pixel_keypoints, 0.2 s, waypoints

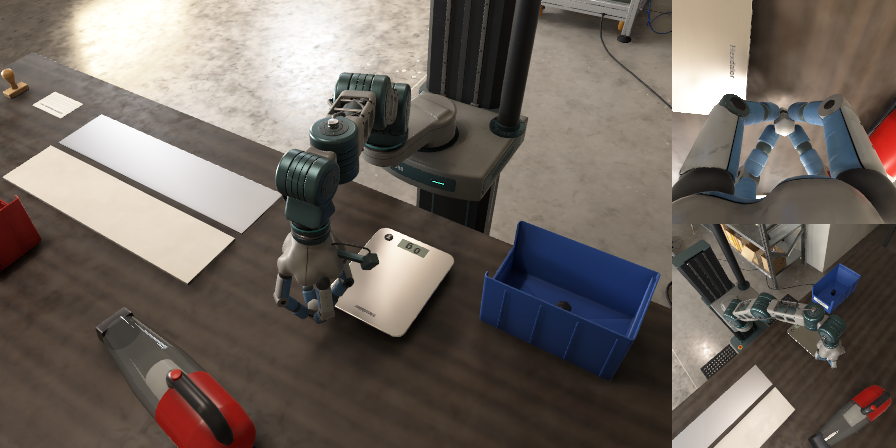R -35 139 998, 2 78 62, -93 24 -28, 22, tips 0 -20 156, 20 0 156, 0 20 156, -21 0 157. Camera 883, -6 -70 -71

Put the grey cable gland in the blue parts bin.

R479526482490605482475612486t500508496i487500494m500487493r513500493
